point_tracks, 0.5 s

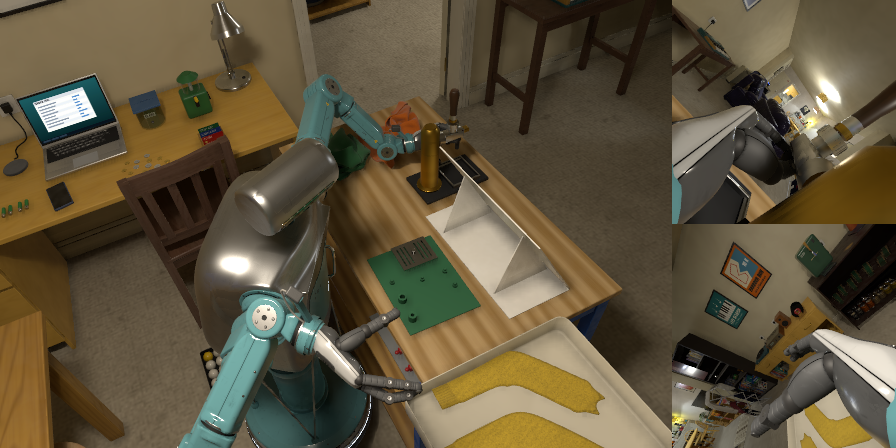R 104 196 816, 97 -22 4, 22 87 -44, 96, tips 15 -12 123, 21 106 124, 4 106 125. L 373 -269 1632, 75 29 -59, -62 62 -48, 6, tips 15 -31 124, 16 -59 124, 6 -43 66. Base. Camera 1223, -11 -67 -73
0: (326.6, 367.6, 0.811)
1: (392.1, 314.0, 0.841)
2: (412.6, 387.3, 0.791)
3: (0.015, -0.012, 0.123)
4: (0.021, 0.106, 0.124)
5: (0.004, 0.106, 0.125)
10: (422.4, 129.2, 1.703)
11: (453.2, 138.5, 1.626)
12: (457.4, 134.0, 1.638)
13: (0.015, -0.031, 0.124)
14: (0.016, -0.059, 0.124)
15: (0.006, -0.043, 0.066)
base: (0.000, 0.000, 0.000)

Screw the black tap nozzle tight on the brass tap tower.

0: (327.0, 367.4, 0.811)
1: (392.4, 313.9, 0.842)
2: (413.0, 387.0, 0.791)
10: (421.5, 130.4, 1.699)
11: (454.1, 138.2, 1.627)
12: (457.0, 134.5, 1.637)
13: (0.017, -0.050, 0.117)
14: (0.018, -0.044, 0.118)
15: (0.006, -0.045, 0.062)
